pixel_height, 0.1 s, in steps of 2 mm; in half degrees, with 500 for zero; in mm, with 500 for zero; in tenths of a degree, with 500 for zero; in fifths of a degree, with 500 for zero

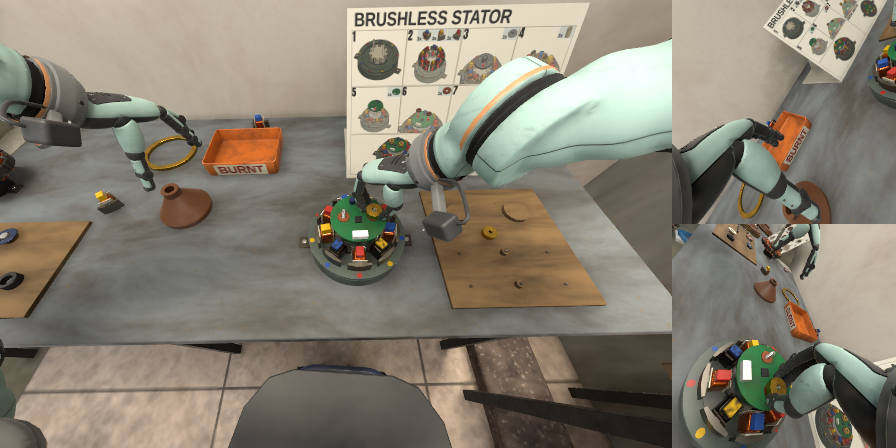R 57 286 211, 1 100 0, -75 1 66, 18, tips 13 24 104, 20 55 105, 4 54 105. L -247 228 262, 0 100 0, -31 0 -95, 81, tips 13 10 103, 18 -89 104, 3 -90 105. Base. Head 3 41. Camera 1231, -1 84 54, 100 2 0

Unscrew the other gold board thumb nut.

R374209473499451501485t501520492i499488496m500490495 L172160502500500500500 B500500500 E500500
